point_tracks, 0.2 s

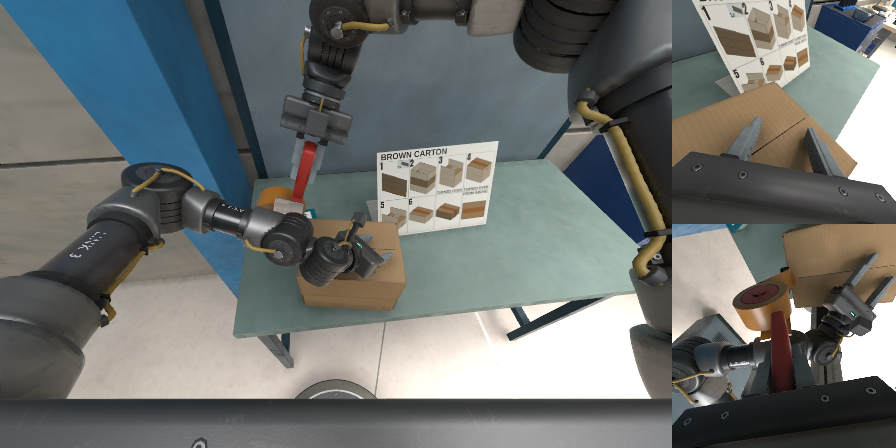R -60 -92 458, -29 86 43, 95 22 20, 22. L 107 59 632, 63 -6 78, 65 60 -48, 59. Base. Head 0 52. Camera 1589, 0 -62 -78
0: (319.4, 104.5, 0.406)
1: (291.2, 170.4, 0.453)
2: (313.5, 176.3, 0.462)
10: (349.5, 253.4, 0.538)
11: (388.5, 256.5, 0.613)
12: (365.9, 236.5, 0.650)
base: (0.000, 0.000, 0.000)
head: (0.000, 0.899)

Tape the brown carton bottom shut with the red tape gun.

0: (325.7, 106.5, 0.410)
1: (305.7, 174.1, 0.460)
2: (316.3, 176.6, 0.463)
10: (350.3, 254.2, 0.544)
11: (388.4, 258.0, 0.619)
12: (366.1, 238.0, 0.657)
